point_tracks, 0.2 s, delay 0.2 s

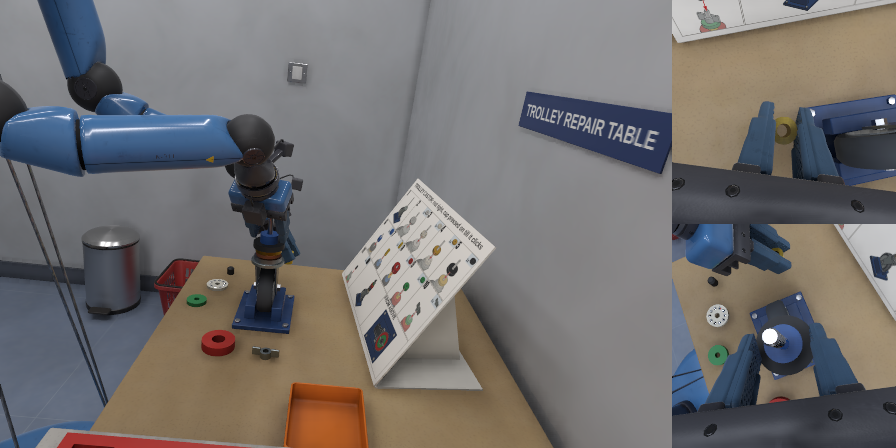R -122 12 853, 2 60 80, 97 18 -16, 46. L -101 67 1021, 45 89 12, -30 27 -92, 20. Base. Camera 499, 12 -94 -33
0: (258.7, 186.5, 0.757)
1: (251.8, 226.5, 0.858)
2: (285.5, 233.1, 0.847)
10: (263.8, 204.7, 1.006)
11: (285.5, 256.4, 1.002)
12: (292.5, 250.3, 1.039)
base: (0.000, 0.000, 0.000)

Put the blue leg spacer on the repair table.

0: (259.9, 188.9, 0.765)
1: (262.5, 229.8, 0.864)
2: (276.9, 232.6, 0.859)
10: (261.6, 232.1, 1.029)
11: (285.9, 280.0, 1.040)
12: (288.6, 276.4, 1.059)
